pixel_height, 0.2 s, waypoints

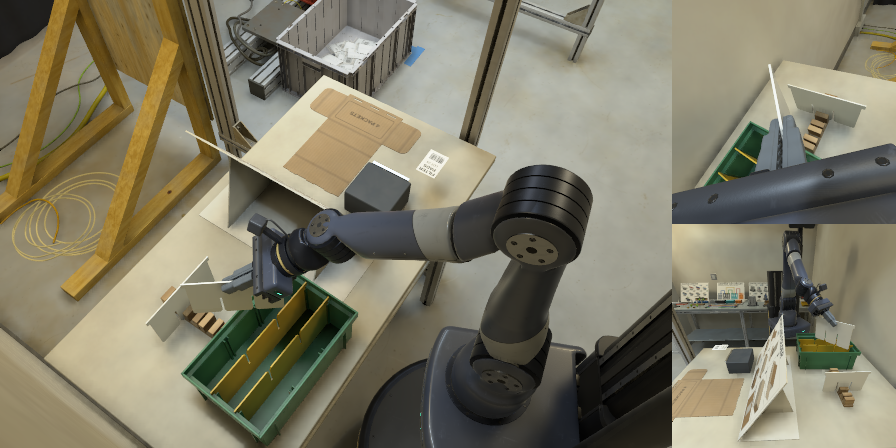R -191 881 448, -81 58 -9, -10 1 100, 2. Base. Camera 1143, -1 84 55, 100 1 0

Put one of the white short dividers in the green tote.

R244285261499534500498 B500500500
